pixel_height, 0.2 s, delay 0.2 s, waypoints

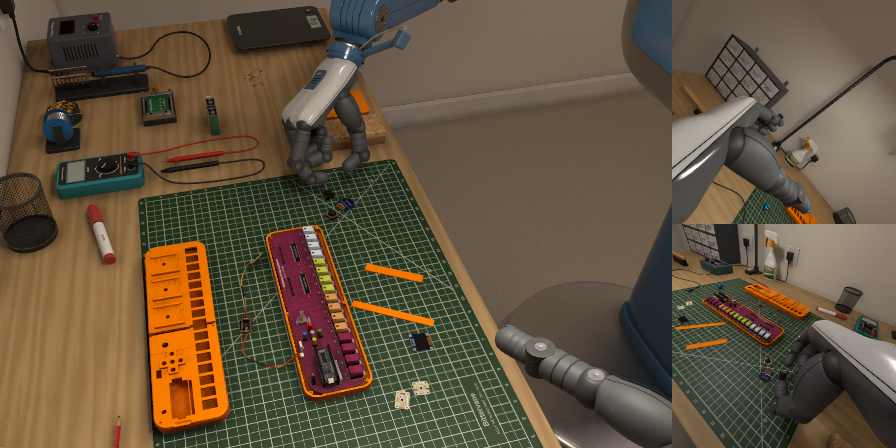R 1 729 892, 22 91 -35, -84 0 -55, 16, tips 24 40 154, 25 93 156, 9 61 106, -14 57 94, -31 55 84. L 110 466 279, -85 16 50, 51 -3 86, 136, tips 21 15 175, 30 -148 177, 6 -149 178, -18 -150 173, -40 -147 146. Camera 764, 0 68 73, 100 0 0

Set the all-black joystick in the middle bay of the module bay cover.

R326194008500501500498t500501500i500498500m500500500r499500500l500500500 L477419297
